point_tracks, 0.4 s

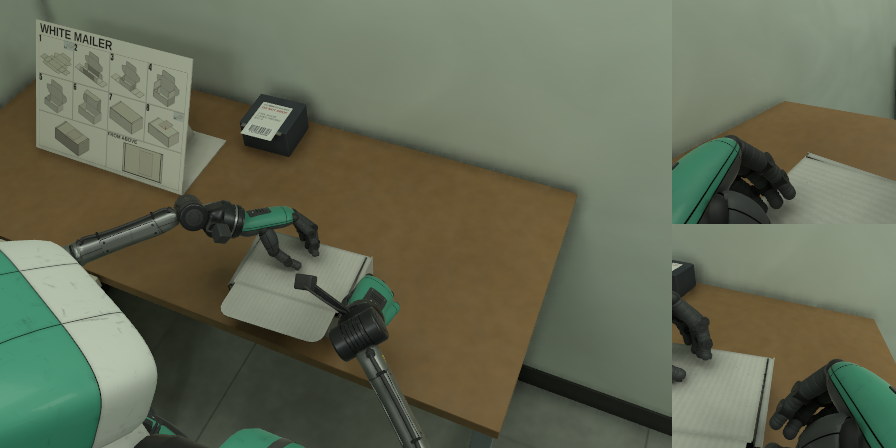R 22 141 1139, -29 37 88, 57 -67 47, 10, tips 15 34 125, 21 60 126, 4 60 125, -12 60 121, -28 62 109. L -59 59 1248, 53 72 44, -77 63 -11, 24, tips 16 -28 124, 21 -67 125, 4 -66 125, -12 -67 121, -27 -69 109. Base. Camera 1094, -6 -65 -76
0: (372.9, 286.9, 1.034)
1: (343.3, 314.3, 1.132)
2: (353.5, 301.0, 1.147)
3: (0.015, 0.034, 0.125)
4: (0.021, 0.060, 0.126)
5: (0.004, 0.060, 0.125)
6: (-0.012, 0.060, 0.121)
7: (-0.028, 0.062, 0.109)
10: (265.1, 207.3, 1.195)
11: (293.7, 263.0, 1.245)
12: (312.2, 247.8, 1.250)
13: (0.016, -0.028, 0.124)
14: (0.021, -0.067, 0.125)
15: (0.004, -0.066, 0.125)
16: (-0.012, -0.067, 0.121)
17: (-0.027, -0.069, 0.109)
base: (0.000, 0.000, 0.000)

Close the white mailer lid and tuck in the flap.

0: (315.4, 285.9, 1.037)
1: (309.1, 321.6, 1.136)
2: (315.3, 305.5, 1.150)
3: (0.015, 0.035, 0.125)
5: (0.004, 0.059, 0.125)
6: (-0.012, 0.059, 0.121)
10: (264.6, 208.5, 1.196)
11: (291.5, 265.5, 1.246)
12: (313.1, 247.7, 1.252)
13: (0.014, -0.020, 0.125)
15: (0.004, -0.065, 0.125)
16: (-0.012, -0.066, 0.122)
